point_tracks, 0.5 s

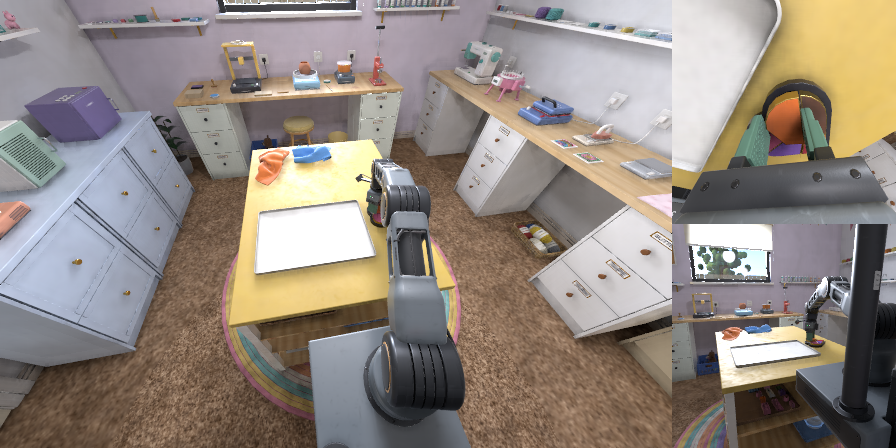R 168 -75 950, 0 67 75, 57 -62 55, 41. Base. Camera 701, 0 -67 -74
0: (378.5, 182.7, 0.860)
1: (371.1, 209.6, 0.933)
2: (377.8, 201.4, 0.967)
base: (0.000, 0.000, 0.000)

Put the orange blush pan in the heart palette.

0: (378.7, 183.9, 0.863)
1: (371.4, 210.3, 0.937)
2: (377.8, 202.5, 0.968)
